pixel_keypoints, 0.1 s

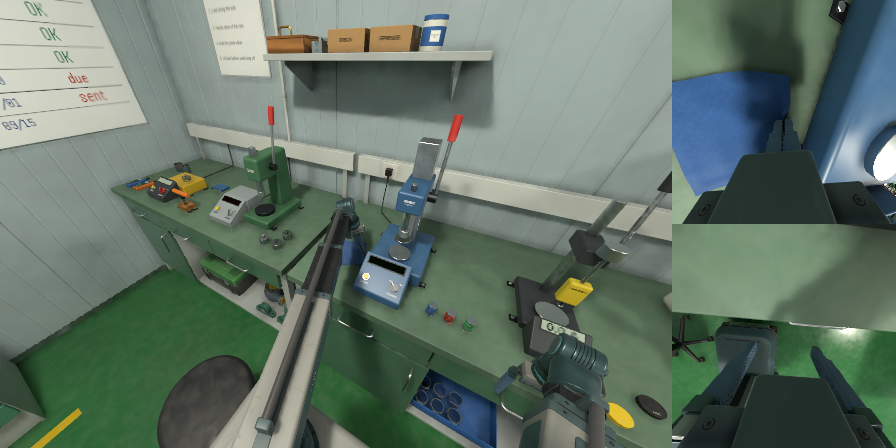R 479 456 587, 0 81 59, 87 29 -40, 80. L 120 116 1029, 34 78 52, 93 -21 -30, 2. Camera 729, 0 -81 -59

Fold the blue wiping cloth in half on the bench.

R705730499658741499703775499 L511503499523532495521533492
